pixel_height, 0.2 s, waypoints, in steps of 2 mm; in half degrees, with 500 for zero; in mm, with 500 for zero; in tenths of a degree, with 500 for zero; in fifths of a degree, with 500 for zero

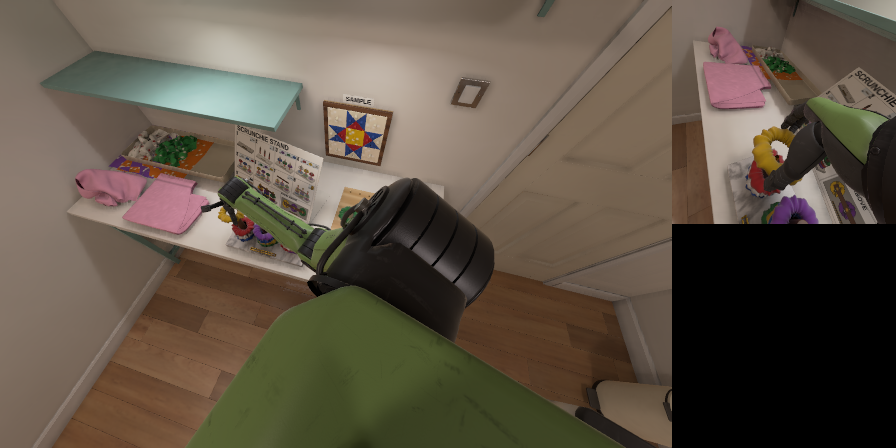R -371 665 435, -20 97 -11, -48 0 88, 80, tips 15 -2 125, 24 92 125, 6 94 125, -10 43 56. Base. Head -58 60. Camera 1611, 0 87 50, 100 0 0

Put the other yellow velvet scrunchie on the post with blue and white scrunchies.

R232211468500501500486t500510501i499495500m500495500r500500500 B500500500 E501500
